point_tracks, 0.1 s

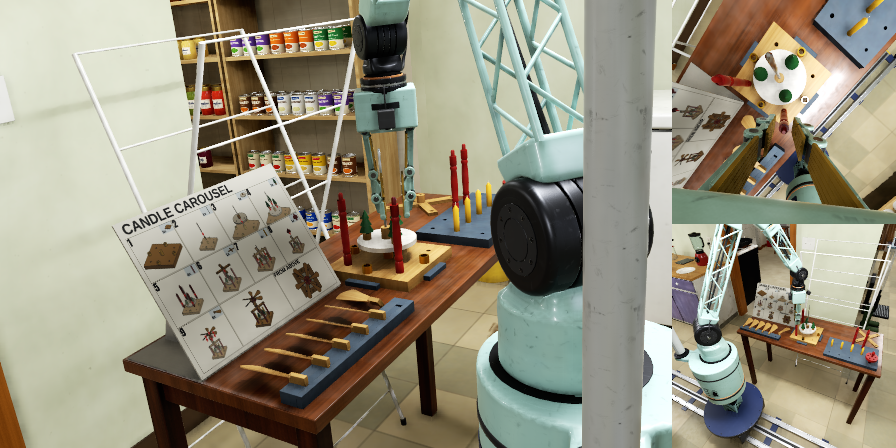R 119 -38 1380, 11 95 30, 99 -8 -9, 34. Base. Camera 579, -11 -94 -31
0: (388.2, 147.2, 1.343)
1: (380.1, 205.8, 1.382)
2: (406.3, 203.5, 1.377)
base: (0.000, 0.000, 0.000)

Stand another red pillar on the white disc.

0: (387.8, 142.8, 1.341)
1: (379.7, 201.6, 1.380)
2: (406.0, 199.3, 1.375)
